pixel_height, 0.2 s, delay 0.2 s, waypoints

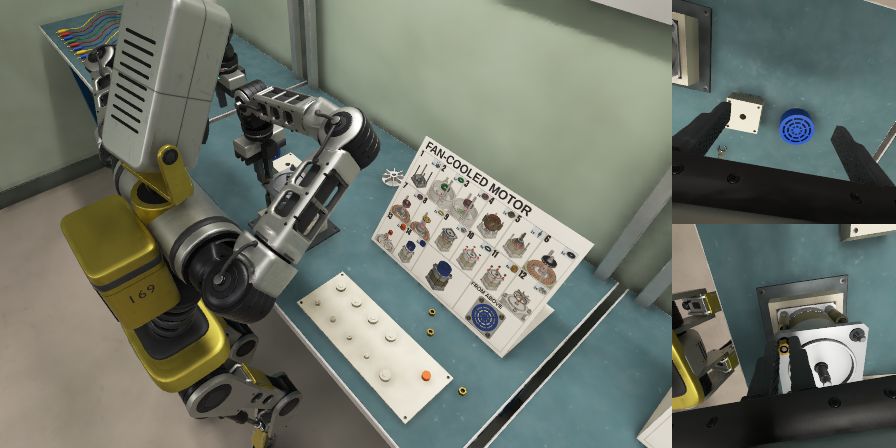R -173 682 799, -1 100 0, 71 0 70, 12. L -273 637 1005, 0 100 0, -64 1 77, 110. Base. Camera 863, 0 73 68, 100 0 0

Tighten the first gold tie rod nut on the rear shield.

R264174181499605500496 L233111226500500500500 B499500500
